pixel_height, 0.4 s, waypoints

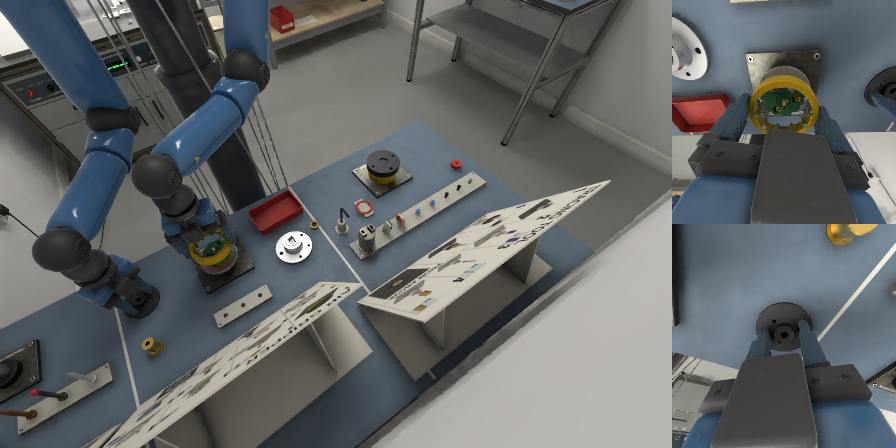R -491 659 265, 0 100 0, -34 0 -94, 42. L -320 592 366, 0 100 0, -94 1 -34, 91. Base. Camera 680, -4 82 57, 100 5 0

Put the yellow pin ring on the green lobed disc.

R137298021 L211247072500500500469 B500500500
